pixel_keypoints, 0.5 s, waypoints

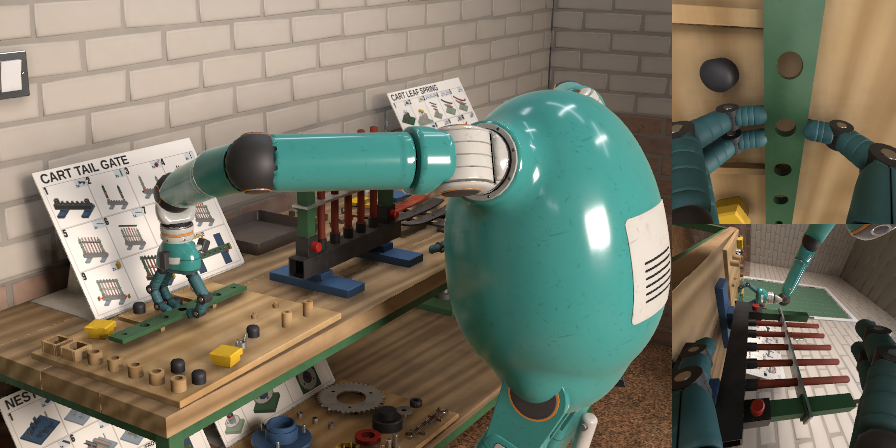R 234 -15 2076, -75 -3 -66, 28 -92 -28, 126, tips 0 -75 146, 12 74 147, -12 74 147. L -284 168 1787, 1 96 28, 83 15 -54, 28, tips 0 24 129, 12 -21 130, -12 -21 130. Base. Camera 1523, -1 -96 -28

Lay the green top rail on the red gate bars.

R644491500t500500500i500500500m500500500 L350384468360485471347481467t500483490i500516492m500515493
